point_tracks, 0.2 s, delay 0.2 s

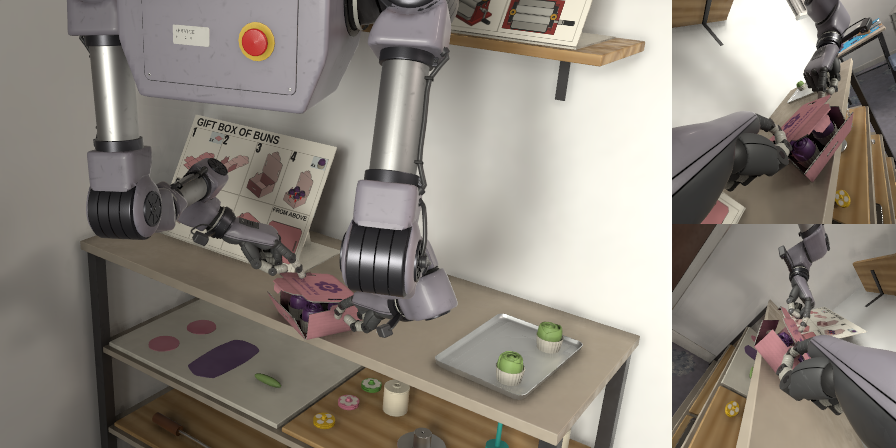R 51 202 1508, -13 73 67, -62 -59 52, 0, tips 32 78 94, 26 109 121, 5 40 64, -11 38 58, -27 36 55. L -126 109 1617, 26 89 37, -96 27 1, 0, tips 33 -78 95, 26 -107 123, 5 -40 63, -11 -38 58, -27 -36 55. Base. Camera 764, 4 -93 -36
0: (373.3, 289.1, 1.427)
1: (366.5, 336.9, 1.502)
2: (359.5, 329.7, 1.513)
3: (0.032, 0.078, 0.094)
4: (0.026, 0.109, 0.121)
5: (0.005, 0.040, 0.064)
6: (-0.011, 0.038, 0.058)
7: (-0.027, 0.036, 0.055)
10: (253.2, 223.9, 1.572)
11: (266.2, 279.7, 1.617)
12: (275.9, 276.9, 1.617)
13: (0.033, -0.078, 0.095)
14: (0.026, -0.107, 0.123)
15: (0.005, -0.040, 0.063)
16: (-0.011, -0.038, 0.058)
17: (-0.027, -0.036, 0.055)
base: (0.000, 0.000, 0.000)

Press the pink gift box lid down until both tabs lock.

0: (373.2, 289.0, 1.427)
1: (366.4, 336.8, 1.503)
2: (359.4, 329.7, 1.513)
3: (0.032, 0.078, 0.095)
4: (0.026, 0.111, 0.121)
7: (-0.027, 0.037, 0.055)
10: (253.2, 223.9, 1.572)
11: (266.2, 279.7, 1.617)
12: (276.0, 276.9, 1.617)
13: (0.033, -0.078, 0.096)
14: (0.026, -0.109, 0.122)
